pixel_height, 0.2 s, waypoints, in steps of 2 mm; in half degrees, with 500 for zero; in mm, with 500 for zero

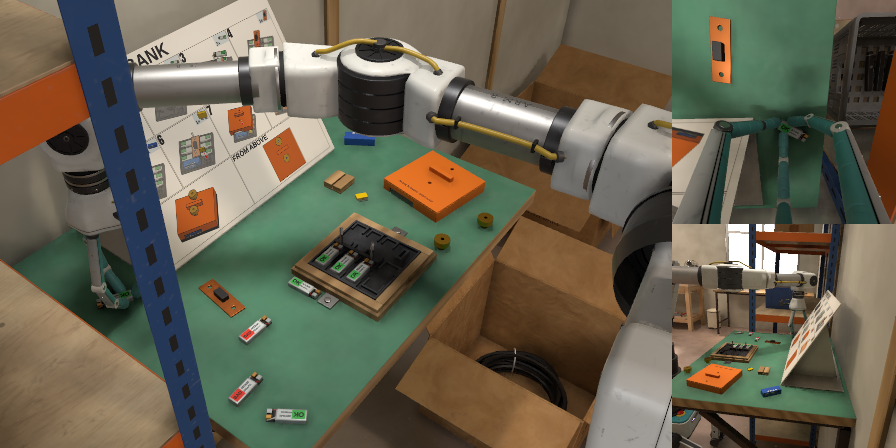R -302 720 668, 0 100 0, -93 0 -37, 13, tips 0 -12 198, 11 6 199, -13 7 200. Camera 1582, 0 66 75, 100 1 0

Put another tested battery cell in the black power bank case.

R126290434500500500487t500507498i484495495m515495495
